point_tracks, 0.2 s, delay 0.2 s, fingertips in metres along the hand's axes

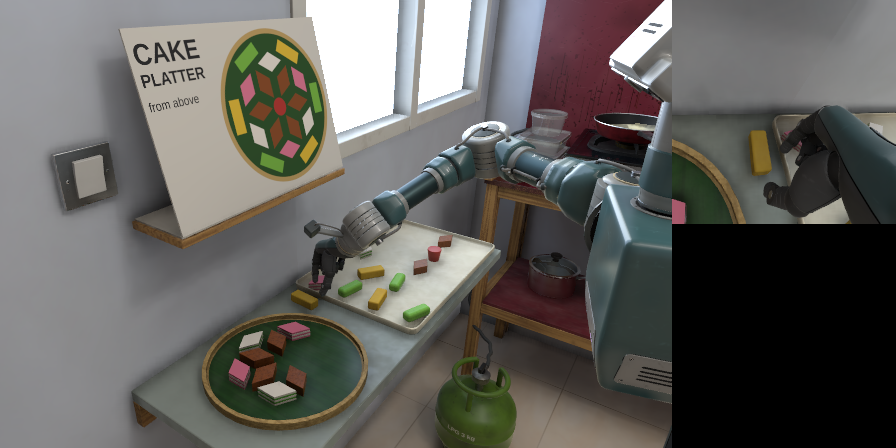R -37 132 1138, -24 90 36, -34 -42 84, 23, tips 15 20 124, 15 74 125, 6 44 74, -10 40 66, -21 39 60. Base. Camera 666, 1 -91 -42
0: (331.2, 234.1, 1.095)
1: (321.6, 287.6, 1.120)
2: (315.6, 277.5, 1.156)
3 thumb: (0.015, 0.020, 0.124)
4 index: (0.015, 0.074, 0.125)
5 middle: (0.006, 0.044, 0.074)
6 ring: (-0.010, 0.040, 0.066)
7 little: (-0.021, 0.039, 0.060)
base: (0.000, 0.000, 0.000)

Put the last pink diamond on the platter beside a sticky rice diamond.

0: (333.6, 222.6, 1.151)
1: (320.4, 272.7, 1.177)
2: (318.6, 263.4, 1.216)
4 index: (0.015, 0.073, 0.125)
5 middle: (0.006, 0.044, 0.075)
